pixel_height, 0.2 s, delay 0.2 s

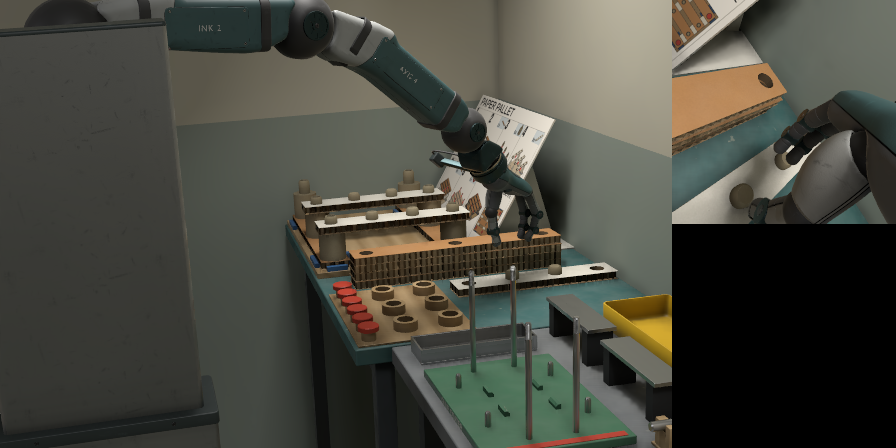R 284 482 1680, 0 100 0, 85 0 53, 47, tips 16 16 124, 22 78 125, 4 78 125. Base. Camera 563, -1 25 97, 100 6 0

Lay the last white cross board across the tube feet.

R510253048500500500501t500499500m500501500 B500500500
